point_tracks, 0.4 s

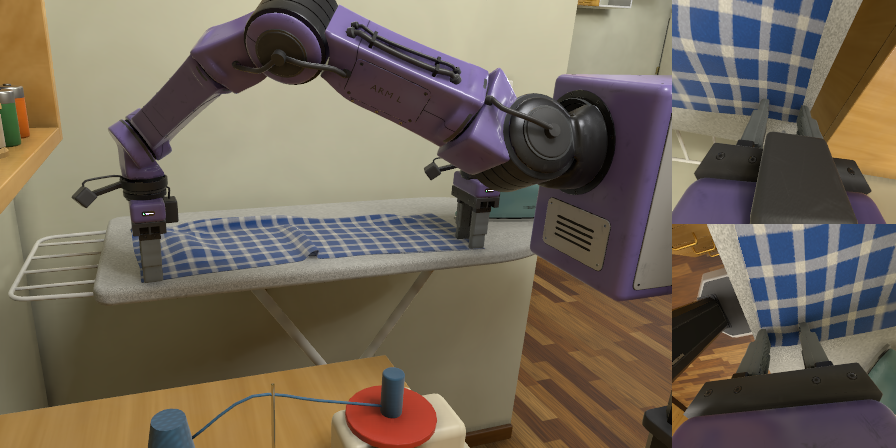R 261 25 1064, -3 94 33, -28 -32 91, 42. L -299 71 886, -3 94 33, 37 31 -87, 42. Camera 1256, 3 -95 -32
0: (475.9, 176.1, 1.025)
1: (476.9, 241.7, 1.036)
2: (461.0, 230.7, 1.093)
10: (144.5, 195.8, 0.846)
11: (152.3, 274.5, 0.858)
12: (149.4, 259.7, 0.913)

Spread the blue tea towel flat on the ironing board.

0: (475.1, 177.9, 1.027)
1: (475.3, 242.5, 1.041)
2: (461.7, 233.3, 1.090)
10: (144.6, 199.0, 0.848)
11: (152.4, 276.8, 0.863)
12: (149.7, 263.3, 0.912)
